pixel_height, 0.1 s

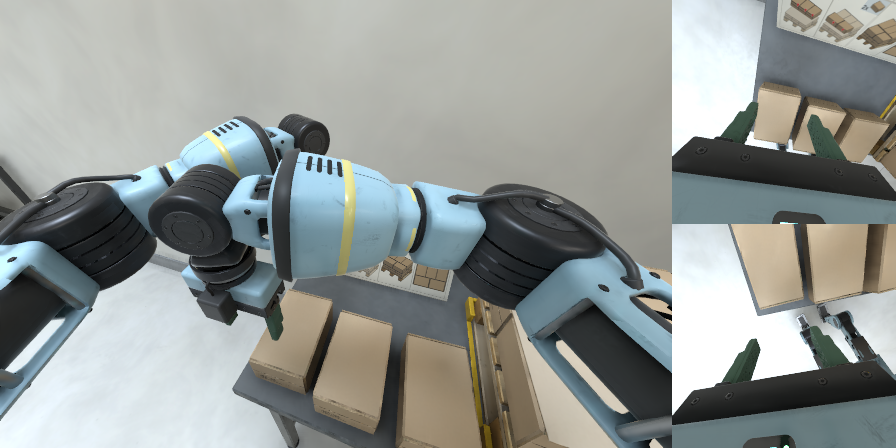R -127 339 200, 1 100 1, 95 -1 -30, 71. L -57 339 420, 0 100 1, 95 1 -31, 70. Base. Camera 618, 0 60 80, 100 0 0

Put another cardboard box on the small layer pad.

R257338233 L310246233500500500500 B500500500
